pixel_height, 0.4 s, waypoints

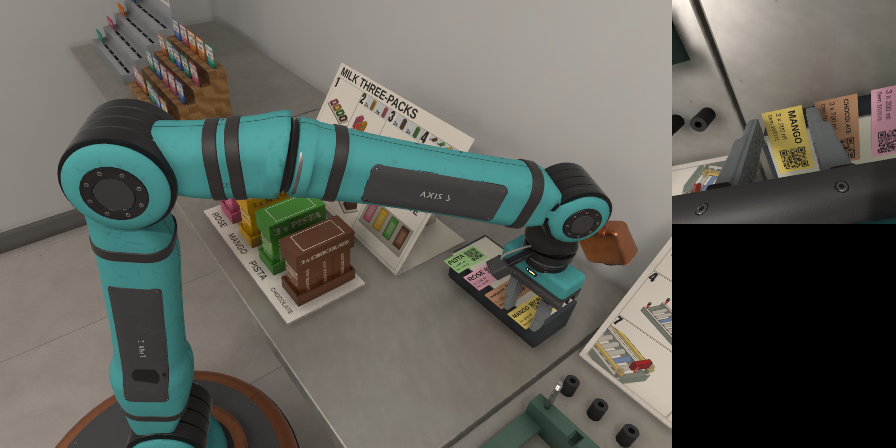R 306 608 502, 0 100 0, -56 0 83, 42. Base. Camera 694, 0 64 77, 100 0 0

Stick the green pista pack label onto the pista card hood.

R519296114506515503500 B500500500
